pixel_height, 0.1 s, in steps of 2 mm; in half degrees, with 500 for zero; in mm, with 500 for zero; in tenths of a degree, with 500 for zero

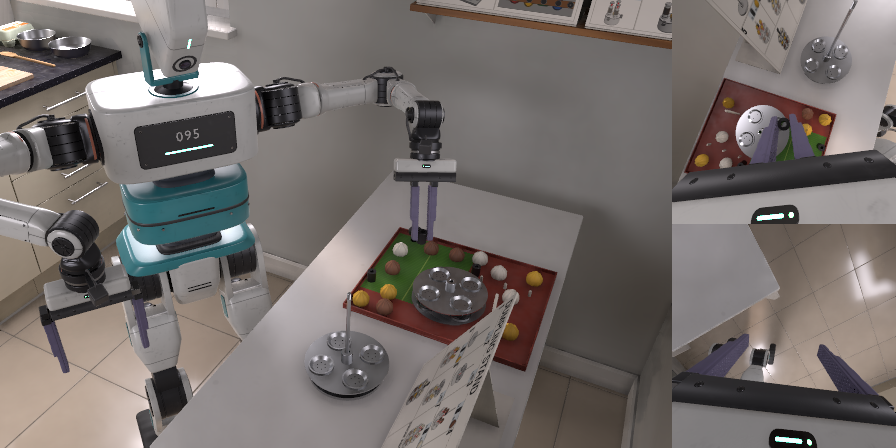R -403 819 786, 0 100 0, -89 0 -45, 128. L 203 772 1101, 0 91 -42, -100 0 0, 21. Base. Camera 1758, 1 56 83, 100 -2 0

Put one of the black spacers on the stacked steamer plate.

R104350469 L411233506500489500496 B500500500
